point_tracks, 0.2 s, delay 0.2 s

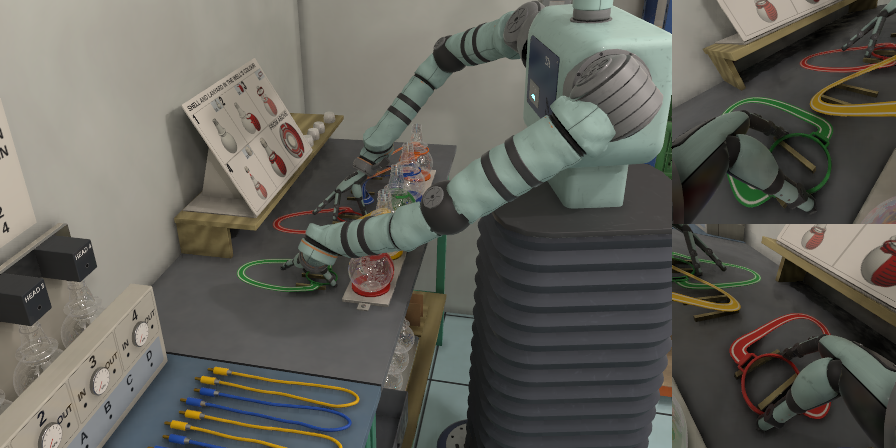R 39 -24 1721, 13 99 9, -99 13 -5, 81, tips 7 3 106, 24 82 106, 4 132 82. L -39 118 1464, 35 61 71, 81 19 -56, 81, tips 9 2 105, 21 -81 107, 4 -129 85. Base. Camera 1596, -5 -88 -47
0: (343.9, 168.1, 1.710)
1: (368.9, 211.4, 1.724)
2: (330.7, 216.5, 1.718)
3: (0.007, 0.003, 0.106)
4: (0.024, 0.082, 0.106)
5: (0.004, 0.132, 0.082)
10: (296.4, 244.6, 1.379)
11: (336.0, 281.7, 1.436)
12: (299.9, 271.2, 1.492)
13: (0.009, 0.002, 0.105)
14: (0.021, -0.081, 0.107)
15: (0.004, -0.129, 0.085)
base: (0.000, 0.000, 0.000)

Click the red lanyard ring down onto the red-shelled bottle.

0: (343.9, 168.4, 1.711)
1: (367.9, 211.8, 1.724)
2: (331.4, 216.6, 1.719)
3: (0.007, 0.014, 0.107)
4: (0.023, 0.076, 0.108)
5: (0.003, 0.132, 0.082)
10: (296.5, 245.0, 1.379)
11: (336.1, 282.2, 1.436)
12: (300.2, 271.6, 1.493)
13: (0.012, 0.005, 0.105)
14: (0.018, -0.083, 0.106)
